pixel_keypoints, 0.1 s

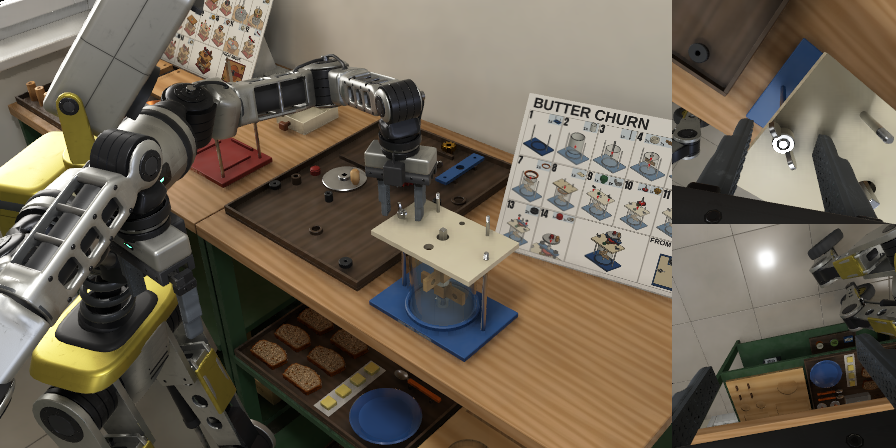R -212 100 988, 7 81 58, -71 -37 60, 110. L 115 -24 1383, 8 81 58, 93 16 -34, 49. Base. Camera 970, -7 -81 -58

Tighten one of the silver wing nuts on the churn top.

R308502500 L564388500585475509546481491 B500500500
